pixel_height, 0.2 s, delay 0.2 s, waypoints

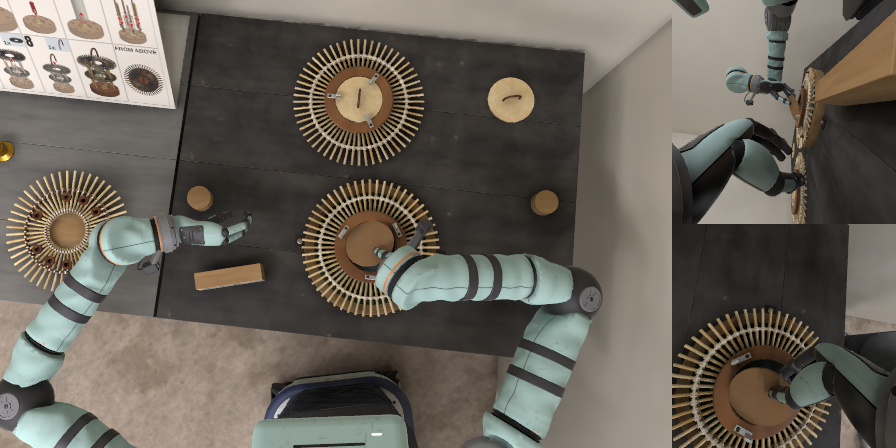R 77 1066 87, -47 72 51, 50 69 -52, 0, tips 14 33 104, 19 43 105, 4 43 105. L -177 1063 153, 48 72 50, -87 40 27, 27, tips 13 -19 105, 18 -58 105, 4 -59 105. Base. Camera 1137, 0 99 13, 100 0 0

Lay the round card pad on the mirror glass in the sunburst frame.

R379256062496500496500t500513495i498491496m500496498 L236217073500500500499t500500500i500500500 B500499500
